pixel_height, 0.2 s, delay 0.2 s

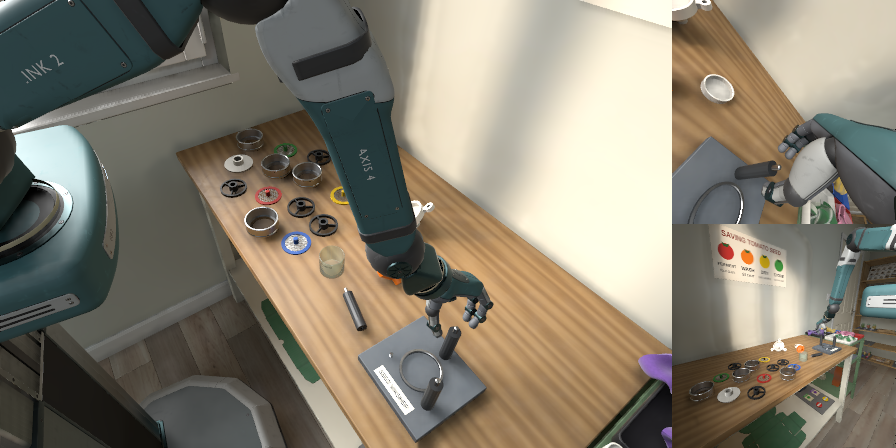R 200 592 337, 11 96 -24, 93 -1 38, 47, tips 15 16 124, 21 77 125, 4 77 125. Camera 718, 0 72 69, 100 0 0

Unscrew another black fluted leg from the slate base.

R455321135513517504500t500500500i500500500m500500500
